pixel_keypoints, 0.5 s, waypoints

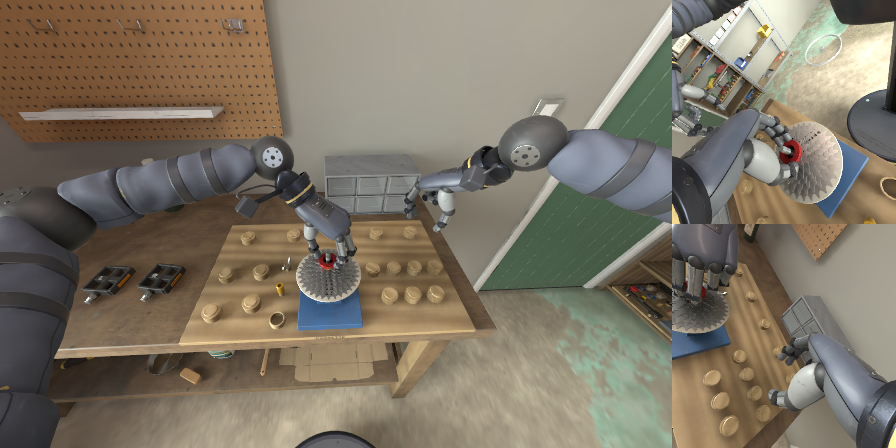R 195 -11 496, 1 75 66, -62 -51 60, 47, tips 15 15 124, 24 78 125, 7 78 125, -10 41 66, -21 39 59. L -14 69 471, 2 75 66, -92 -24 30, 32, tips 15 -21 124, 24 -68 125, 6 -67 125, -10 -43 56, -22 -42 51. Base. Camera 543, 0 -75 -66

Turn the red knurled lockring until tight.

R603417502599502506576481498t500500500i500500500m500500500r500500500l500500499 L490481500491540510493559483t500489498i499507498m500505498r500501500l501501500 B500500500
